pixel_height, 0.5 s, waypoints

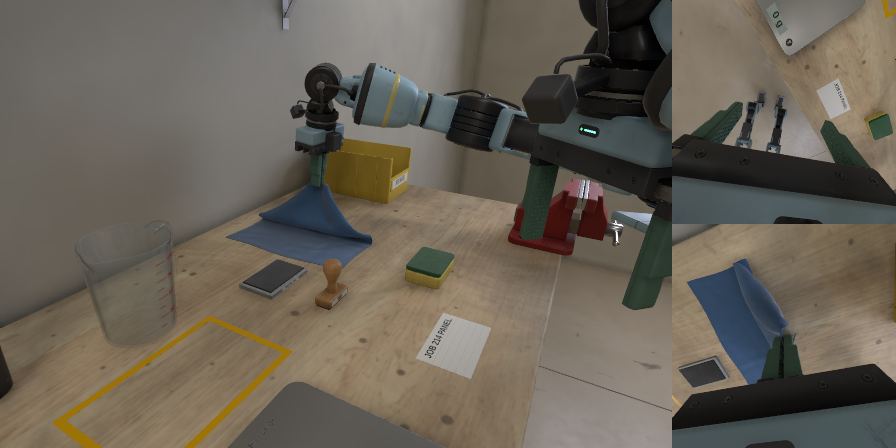R -34 288 910, -6 100 6, 58 -2 82, 3. L 213 165 327, 0 100 0, -26 0 97, 110. Camera 403, 1 40 92, 100 -2 0

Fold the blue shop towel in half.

R305198087500500500502 L579254238
